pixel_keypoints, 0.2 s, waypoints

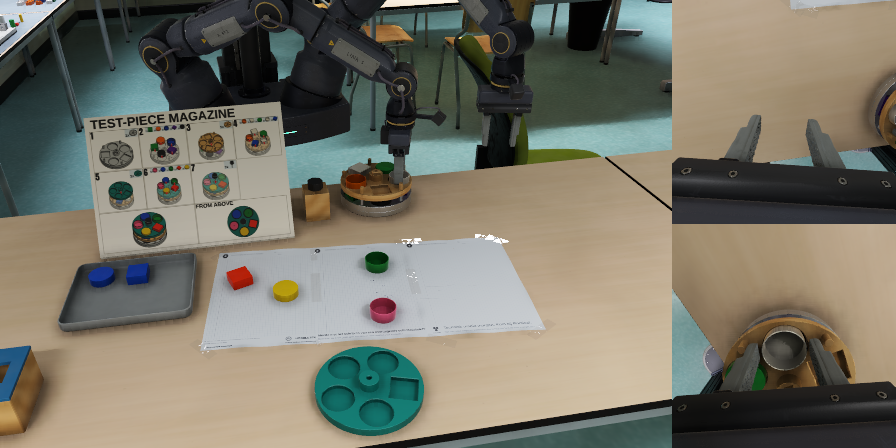R 152 -123 1401, 3 85 53, -16 53 -83, 55. L 365 -189 1318, 3 84 54, -99 -4 11, 49. Base. Camera 722, -3 -85 -53

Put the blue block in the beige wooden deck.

R564326467564388469562410468 L667296500
